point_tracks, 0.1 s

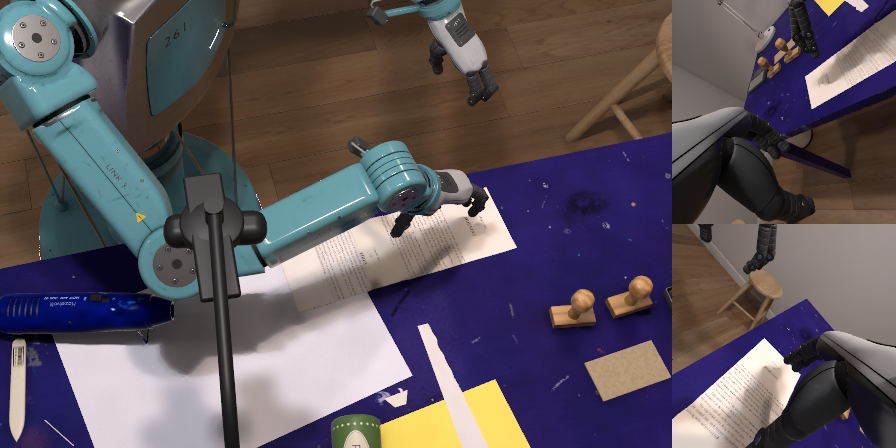R 141 -10 1430, -9 49 87, 90 -33 27, 96, tips 15 -12 123, 22 106 124, 4 107 125. L 186 -219 1535, 4 39 92, -71 -64 30, 60, tips 15 -10 124, 21 -84 126, 4 -85 125. Camera 2065, 7 -48 -88
0: (448.5, 171.9, 1.326)
1: (397.1, 229.5, 1.414)
2: (467.9, 203.4, 1.446)
3: (0.015, -0.012, 0.123)
4: (0.022, 0.106, 0.124)
5: (0.004, 0.107, 0.125)
10: (462.0, 37.7, 1.425)
11: (436.6, 66.0, 1.547)
12: (475.0, 96.8, 1.523)
13: (0.015, -0.010, 0.124)
14: (0.021, -0.084, 0.126)
15: (0.004, -0.085, 0.125)

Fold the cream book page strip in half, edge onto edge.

0: (432.2, 189.9, 1.299)
1: (383.3, 249.2, 1.388)
2: (453.5, 217.4, 1.421)
4: (0.021, 0.106, 0.124)
10: (462.0, 37.8, 1.425)
11: (436.5, 66.0, 1.547)
12: (475.1, 96.9, 1.523)
13: (0.016, -0.009, 0.124)
14: (0.021, -0.083, 0.126)
15: (0.004, -0.084, 0.125)
